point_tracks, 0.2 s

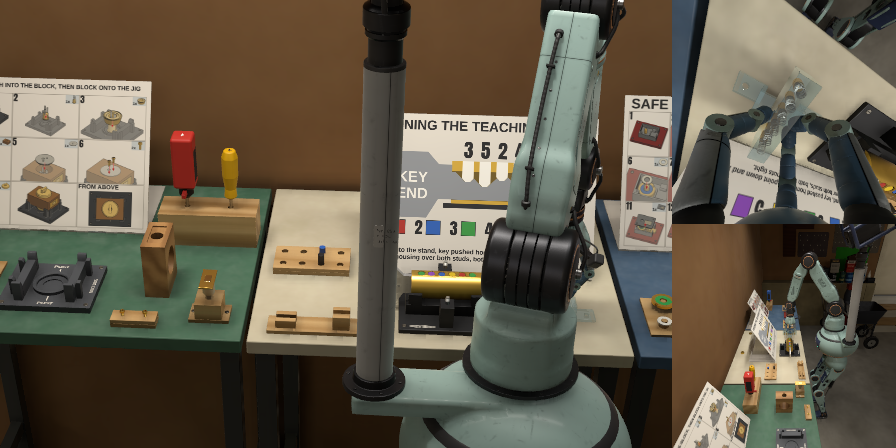R 386 116 1916, -1 85 53, -100 -3 4, 16, tips 0 -24 147, 7 11 142, -6 11 142. Base. Camera 1163, 1 -85 -53
0: (562.3, 231.4, 1.853)
1: (564.5, 289.5, 1.915)
2: (543.9, 288.7, 1.916)
3: (0.000, -0.024, 0.147)
4: (0.007, 0.011, 0.142)
5: (-0.006, 0.011, 0.142)
base: (0.000, 0.000, 0.000)

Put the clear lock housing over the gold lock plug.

0: (562.6, 230.4, 1.851)
1: (560.3, 288.4, 1.914)
2: (548.4, 287.9, 1.915)
3: (0.000, -0.006, 0.139)
4: (0.002, 0.001, 0.137)
5: (-0.002, 0.001, 0.137)
